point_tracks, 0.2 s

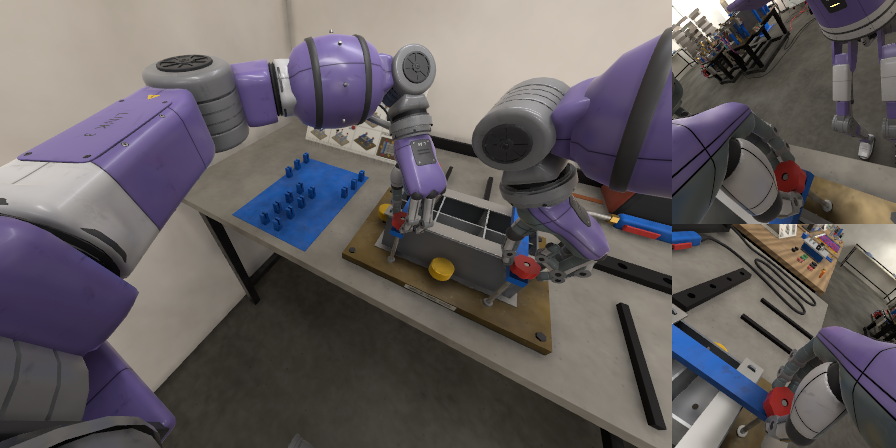R 289 60 347, 1 70 72, 89 32 -33, 27, tips 15 25 124, 24 66 126, 6 68 126, -10 43 56. L 122 -10 416, 0 71 71, -29 -68 68, 28, tips 15 -25 124, 24 -68 125, 6 -68 125, -10 -43 56. Base. Camera 436, 0 -70 -71
0: (587.6, 202.4, 0.261)
1: (508.2, 257.1, 0.355)
2: (544.6, 268.9, 0.339)
3: (0.015, 0.025, 0.124)
4: (0.024, 0.066, 0.126)
5: (0.006, 0.068, 0.126)
6: (-0.010, 0.043, 0.056)
10: (419.2, 157.1, 0.331)
11: (395.7, 208.9, 0.432)
12: (408.8, 226.5, 0.399)
13: (0.015, -0.025, 0.124)
14: (0.024, -0.068, 0.125)
15: (0.006, -0.068, 0.125)
16: (-0.010, -0.043, 0.056)
base: (0.000, 0.000, 0.000)

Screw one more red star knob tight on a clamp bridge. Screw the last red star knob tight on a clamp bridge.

0: (588.2, 203.0, 0.260)
1: (514.1, 259.4, 0.351)
2: (539.1, 267.5, 0.341)
3: (0.015, 0.040, 0.120)
4: (0.022, 0.058, 0.123)
5: (0.006, 0.060, 0.123)
6: (-0.010, 0.042, 0.056)
10: (419.1, 157.5, 0.329)
11: (397.1, 211.7, 0.426)
12: (406.1, 223.9, 0.404)
13: (0.016, -0.041, 0.120)
14: (0.023, -0.060, 0.123)
15: (0.006, -0.060, 0.122)
16: (-0.010, -0.042, 0.056)
